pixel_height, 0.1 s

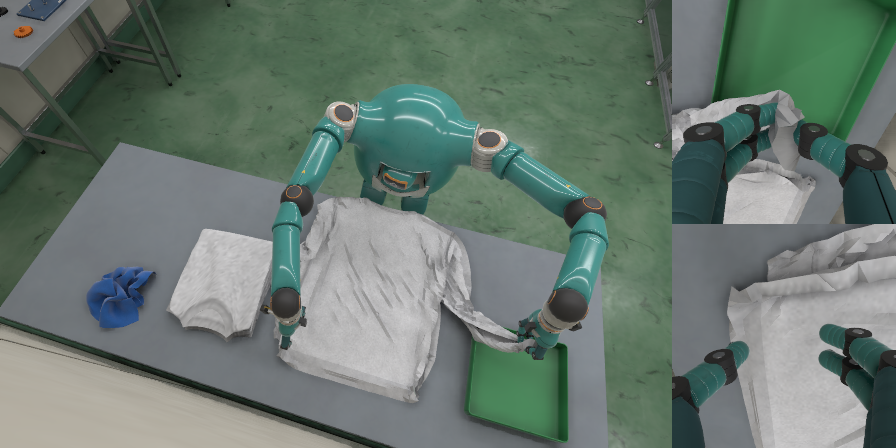R -116 1110 243, -1 100 -5, 28 5 96, 55, tips 0 -37 145, 12 36 147, -12 36 147. L 510 1017 187, 4 99 -17, -2 -17 -99, 0, tips 0 8 144, 12 -7 145, -12 -10 146. Base. Camera 1218, 1 88 47, 100 -1 0

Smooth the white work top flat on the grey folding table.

R291329104500500500501t500500500i500501500m500500500 L526343202t500490495i500508497m500509497
